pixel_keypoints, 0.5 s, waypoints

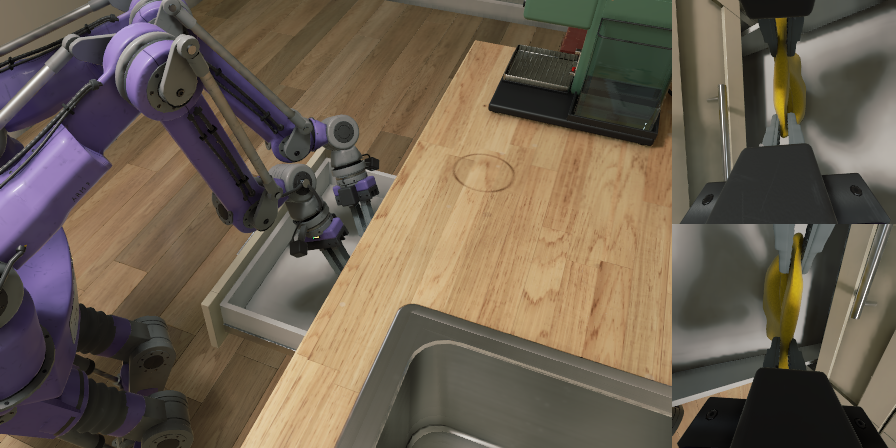R 31 108 1214, 47 76 46, 79 -12 -60, 11. L 75 43 1281, 30 93 19, -81 15 56, 10. Camera 1532, -1 -72 -69

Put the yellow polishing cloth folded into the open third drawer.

R456535558469598564478601570 L487471555489549561499550567
